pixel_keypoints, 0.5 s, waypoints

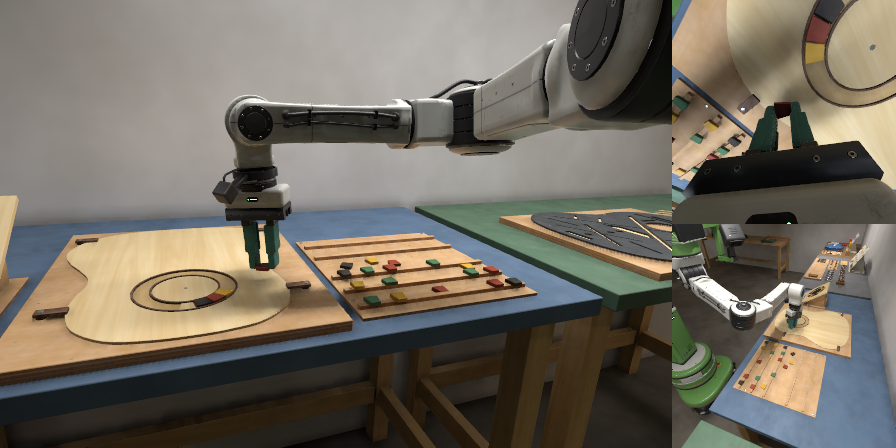R -119 59 703, 5 96 27, -99 1 15, 22. Base. Camera 295, 4 -96 -27

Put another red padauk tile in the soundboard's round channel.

R382460465403567474383570461 B500500500
